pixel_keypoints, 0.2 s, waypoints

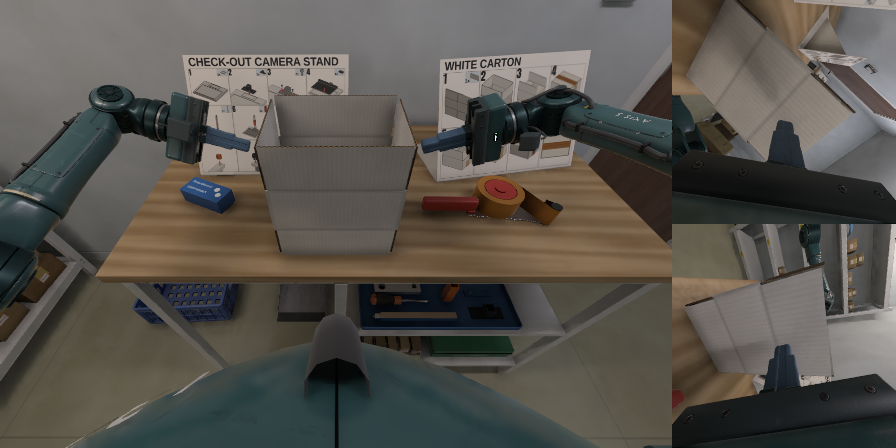R 172 -146 518, -95 20 23, -30 -63 -71, 0. L -173 -147 518, 95 23 21, 28 -91 -30, 0. Base. Head 0 48. Camera 1354, 0 -67 -74

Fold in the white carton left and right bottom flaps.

R662345476592385489591368481 L337342477408366481406386490 B500500500
